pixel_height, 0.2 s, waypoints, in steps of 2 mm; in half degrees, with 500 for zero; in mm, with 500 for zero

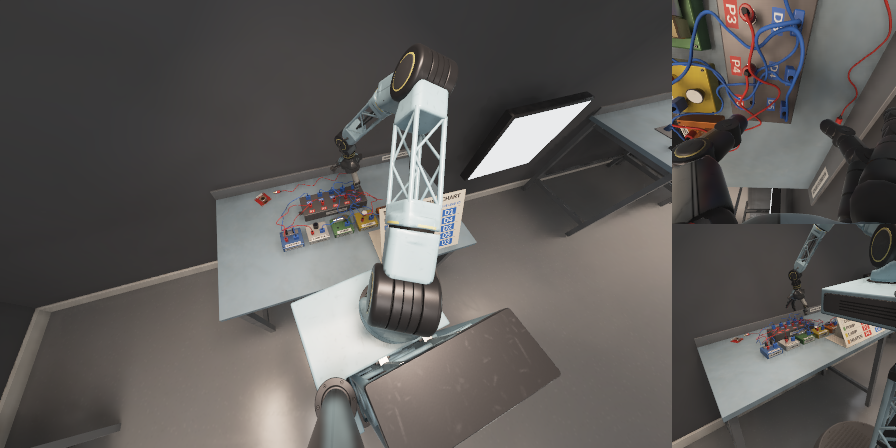R 84 893 847, 13 99 10, -37 -4 93, 100, tips 0 -63 176, 30 125 157, 0 61 178, -30 125 157. Camera 1892, 0 85 53, 100 0 0

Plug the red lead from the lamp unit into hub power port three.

R349177498500501503521t500487500i500500500m500512500r500500500
